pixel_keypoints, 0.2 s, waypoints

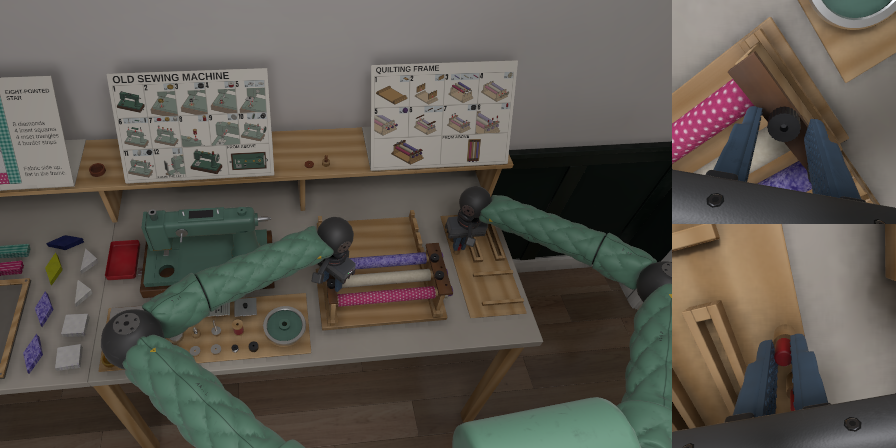R 381 67 1688, -4 62 78, -99 7 -10, 13. L -11 155 1469, -4 62 79, -75 -54 38, 36. Base. Camera 1391, 4 -62 -78

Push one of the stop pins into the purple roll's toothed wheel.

R631492496625527496618528496 L497547500487575500503593500
